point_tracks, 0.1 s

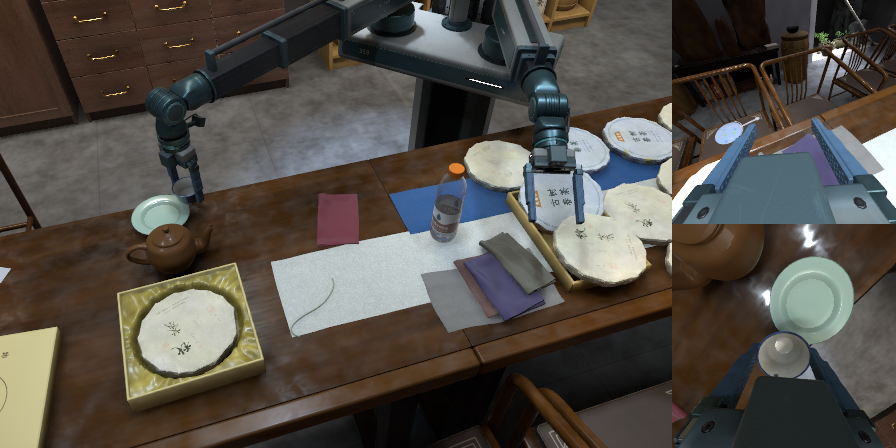R -356 -82 1338, 0 69 72, -81 -42 41, 70. L 430 -14 1087, -5 95 -30, -100 -4 4, 80. Camera 982, 0 -69 -73
0: (176.7, 149.7, 1.251)
1: (200.2, 196.6, 1.320)
2: (174.0, 181.6, 1.356)
10: (550.8, 159.3, 1.123)
11: (529.2, 214.8, 1.088)
12: (581.1, 216.7, 1.085)

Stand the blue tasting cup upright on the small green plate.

0: (154.7, 155.3, 1.238)
1: (179.3, 202.2, 1.307)
2: (153.9, 187.2, 1.343)
10: (550.9, 159.3, 1.123)
11: (529.3, 214.8, 1.088)
12: (581.2, 216.7, 1.085)
